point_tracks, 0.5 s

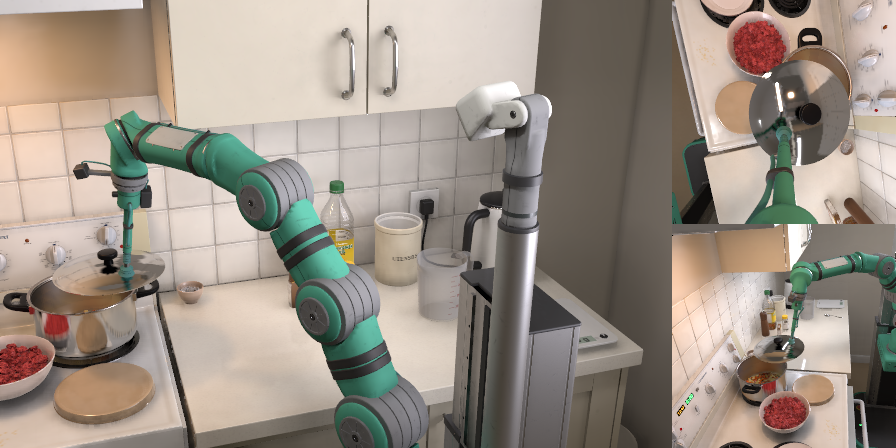R -433 101 1714, -15 86 49, -29 -52 81, 0. Camera 952, 0 -93 -37
0: (127.0, 222.0, 1.655)
1: (125.9, 274.5, 1.706)
2: (125.0, 269.1, 1.723)

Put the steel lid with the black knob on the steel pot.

0: (99.5, 224.0, 1.701)
1: (98.7, 274.9, 1.753)
2: (98.1, 269.5, 1.769)
